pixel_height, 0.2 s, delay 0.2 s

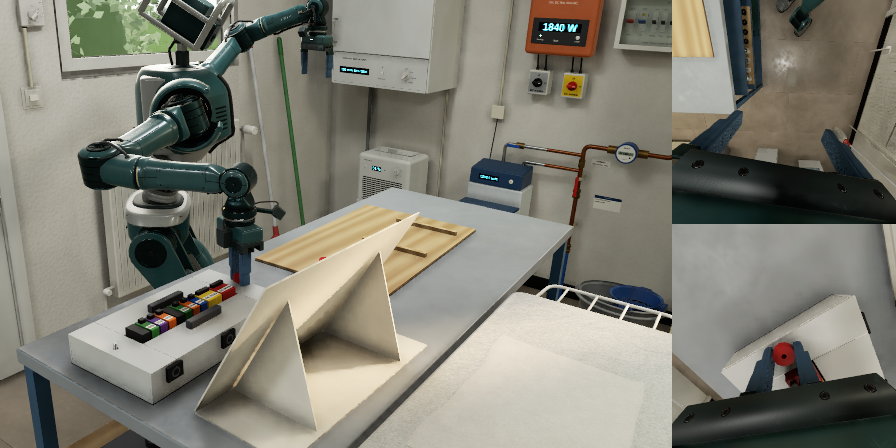R -180 548 1182, 0 100 0, 62 0 -78, 27. L -59 232 2167, 0 100 0, -70 0 72, 110. Base. Camera 624, 1 34 94, 100 -4 0

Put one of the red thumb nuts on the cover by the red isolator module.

R240277075500568500494 L315071392
